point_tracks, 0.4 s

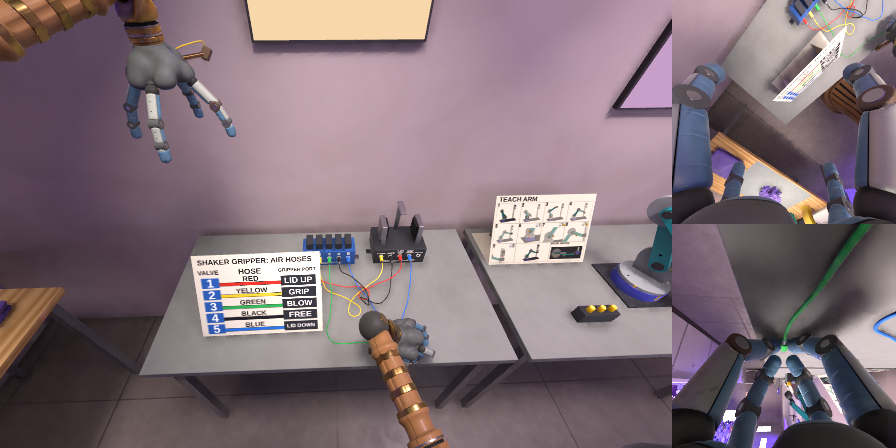R 290 416 946, 66 47 58, 43 -88 23, 17, tips 0 -19 179, 20 1 179, 0 18 179, -19 0 179. L -361 -220 667, 0 72 69, 100 -2 3, 195, tips 0 110 179, 110 0 179, 0 -110 179, -110 0 179. Base. Camera 982, 0 -72 -69
0: (402.8, 338.6, 0.876)
1: (419.4, 352.5, 0.942)
2: (423.4, 341.6, 0.950)
3: (0.000, -0.019, 0.179)
4: (0.020, 0.001, 0.179)
5: (0.000, 0.018, 0.179)
6: (-0.019, 0.000, 0.179)
10: (160.8, 74.9, 0.583)
11: (228.5, 129.3, 0.670)
12: (136.1, 130.7, 0.664)
13: (0.000, 0.110, 0.179)
14: (0.110, 0.000, 0.179)
15: (0.000, -0.110, 0.179)
16: (-0.110, 0.000, 0.179)
base: (0.000, 0.000, 0.000)

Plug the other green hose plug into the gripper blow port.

0: (404.3, 343.2, 0.867)
1: (420.7, 355.8, 0.935)
2: (424.2, 344.4, 0.944)
4: (0.016, -0.005, 0.177)
10: (161.1, 75.1, 0.584)
11: (228.6, 129.4, 0.670)
12: (136.3, 130.7, 0.664)
